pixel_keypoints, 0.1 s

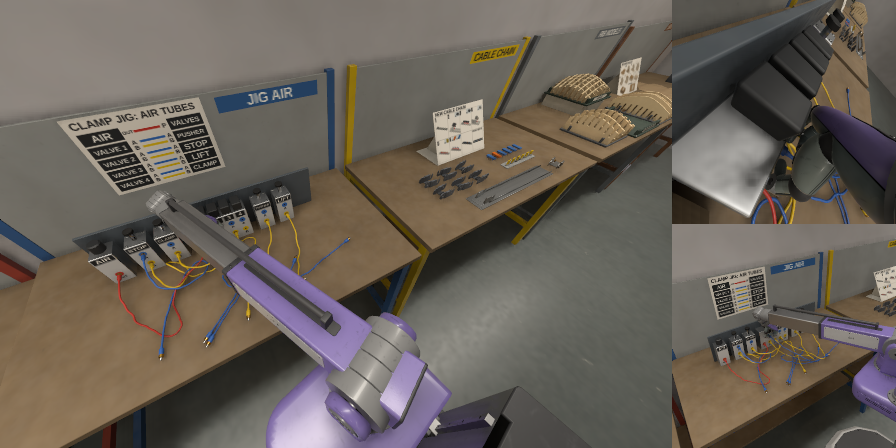R -505 50 969, -17 74 65, 86 -21 47, 11, tips 18 26 104, 17 69 105, 6 36 86, -9 31 78, -18 32 69. Base. Camera 838, 0 -68 -73

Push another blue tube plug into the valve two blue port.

R367479474370516479374513473t500500500i500500500m500500500r500500500l500500501 B500500500
